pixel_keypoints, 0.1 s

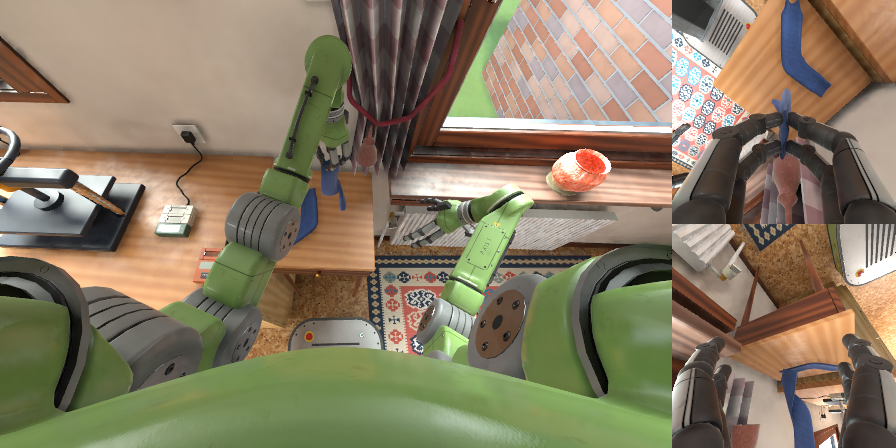R 261 -4 761, -48 15 86, -48 78 -40, 126, tips 18 -74 147, 18 74 147, -18 74 147, -18 -74 147. L -14 -169 656, -1 45 89, -62 -70 35, 1, tips 19 9 144, 18 -8 144, -18 -8 144, -18 8 144. Base. Camera 1549, 0 -45 -89

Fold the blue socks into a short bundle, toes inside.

R616486500 L491349503491401501494405505t500484492i500522488m500523488r500477488
